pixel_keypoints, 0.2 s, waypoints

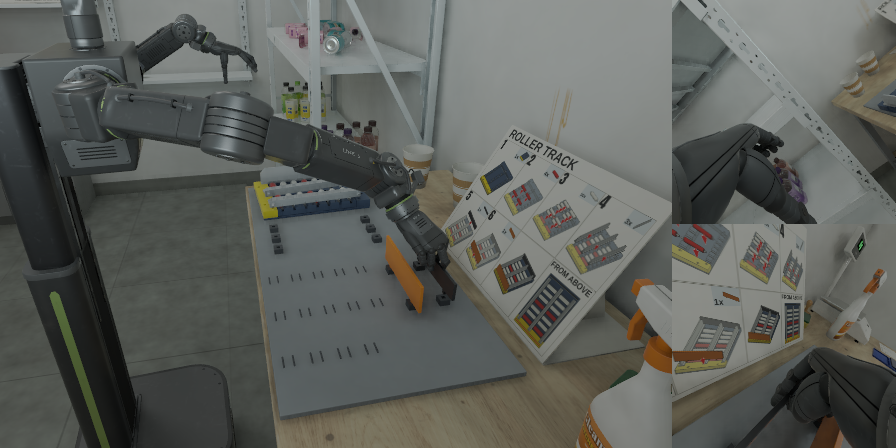R 193 76 896, 24 78 58, 58 36 -73, 0, tips -3 42 98, 17 31 100, 7 46 105, -8 36 47, -18 35 42. L -301 -469 1466, 30 80 52, -91 40 -9, 81, tips 13 10 103, 18 -89 104, 3 -90 105, -11 -90 102, -24 -88 86. Base. Camera 541, 0 -89 -46

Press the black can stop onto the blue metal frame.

R590487503595556503602563503t519525485i499494496m496481488r500500500l500500500 L388219500t500500500 B500500500
